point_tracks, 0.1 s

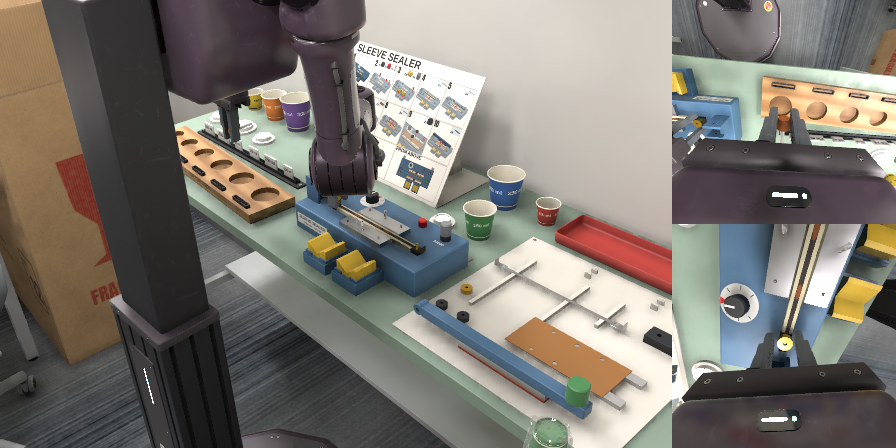R 4 -55 1429, 6 85 52, -52 47 -71, 29. L -222 -191 1465, 6 85 52, -64 -37 68, 17. Base. Camera 779, -6 -85 -52
0: (333.6, 144.1, 1.366)
1: (343.1, 191.5, 1.446)
2: (331.0, 201.9, 1.411)
10: (222.7, 79.2, 1.403)
11: (226.1, 131.0, 1.478)
12: (235.3, 135.8, 1.453)
base: (0.000, 0.000, 0.000)

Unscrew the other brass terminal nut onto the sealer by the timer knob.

0: (332.9, 144.4, 1.365)
1: (345.9, 193.4, 1.438)
2: (326.8, 200.9, 1.416)
10: (222.7, 79.1, 1.403)
11: (228.2, 132.0, 1.472)
12: (233.2, 134.7, 1.458)
